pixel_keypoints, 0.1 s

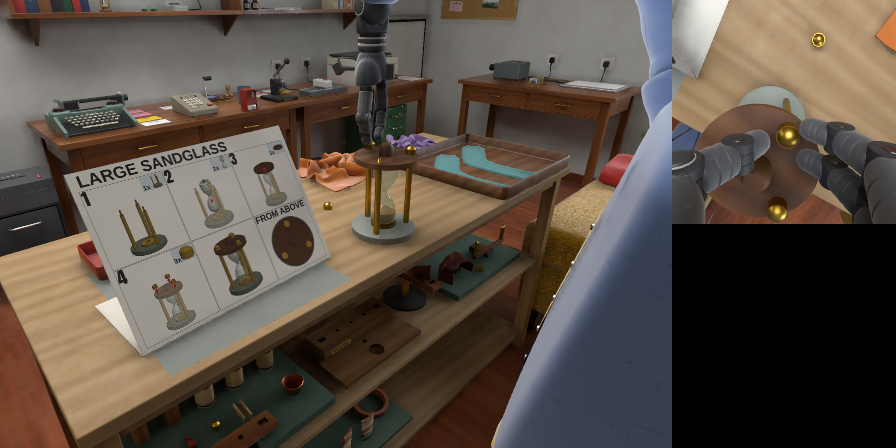R 77 -206 1024, 1 90 44, 31 -42 86, 25, tips 0 -24 176, 15 23 178, -15 23 178. Base. Camera 493, -1 -90 -44

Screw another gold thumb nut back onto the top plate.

R534283500534368499532361501t500500500i500500500m500500500 B500500500
